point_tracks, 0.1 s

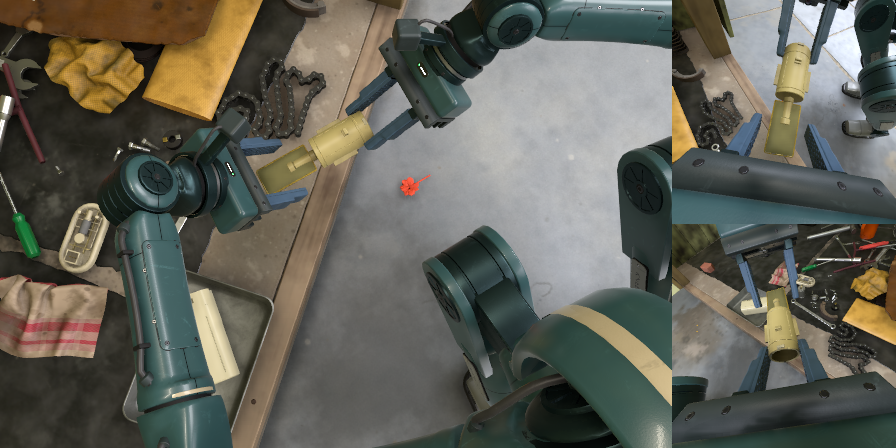R 38 -123 735, -67 47 57, -46 -87 18, 39. L -66 -66 739, 60 -17 78, 47 87 -17, 60. Camera 1148, 0 -20 -98
0: (440.5, 62.5, 0.666)
1: (376.9, 143.7, 0.729)
2: (354.2, 103.5, 0.740)
10: (207.8, 181.1, 0.645)
11: (296.8, 197.8, 0.732)
12: (267.6, 142.5, 0.746)

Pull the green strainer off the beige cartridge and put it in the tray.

0: (440.6, 62.5, 0.666)
1: (375.0, 140.3, 0.730)
2: (356.2, 106.8, 0.739)
10: (207.9, 180.8, 0.644)
11: (289.6, 183.5, 0.735)
12: (274.9, 155.7, 0.741)
